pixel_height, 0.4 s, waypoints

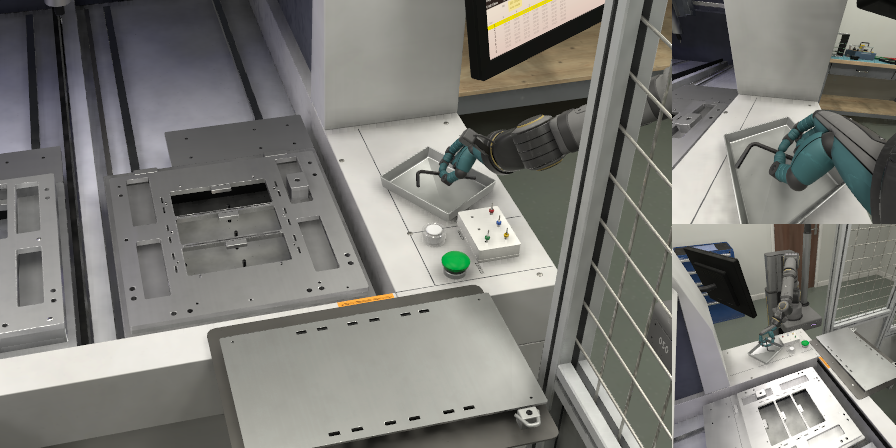R 167 950 1331, -63 78 5, 7 0 100, 0, tips 15 30 91, 16 44 92, 6 37 54. Camera 979, 0 62 79, 100 0 0

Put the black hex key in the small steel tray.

R440188003500500499500t500501500i500499500m500500500
